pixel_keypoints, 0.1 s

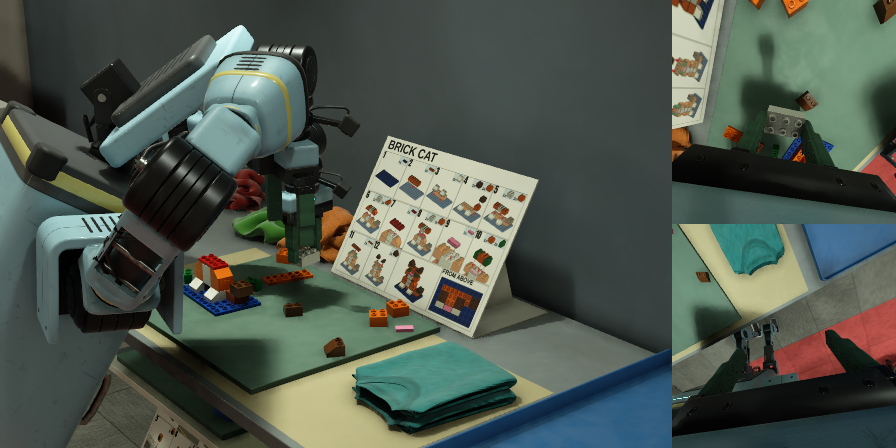R -63 0 1512, 1 95 31, 38 29 -88, 110. L -58 52 2064, 2 95 31, -68 25 -69, 47. Base. Camera 1613, -1 -95 -31

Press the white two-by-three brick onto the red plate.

R450370500437479500470520500 L438442507428540510451529505 B500500500
